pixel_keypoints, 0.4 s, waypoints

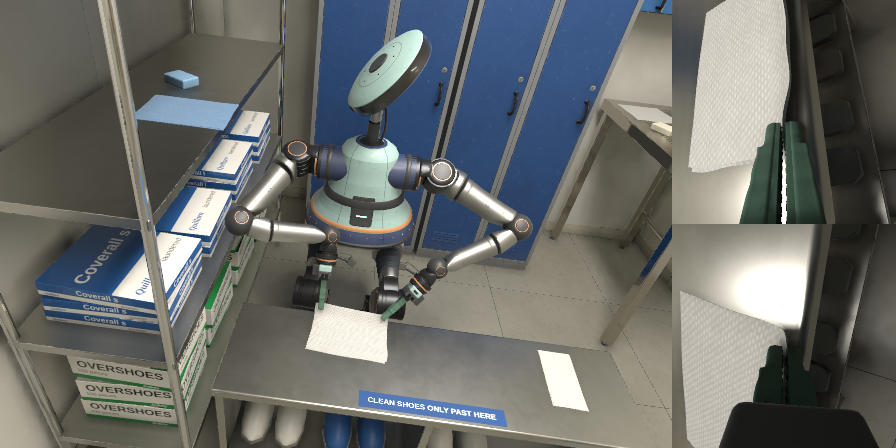R -47 263 1467, -12 99 9, 3 -9 100, 2. L 156 296 1456, -73 68 7, 3 -8 100, 2. Camera 1541, 9 -81 -58

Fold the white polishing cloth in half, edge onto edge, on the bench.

R489567516484622511485618517 L574598514546633516548637510
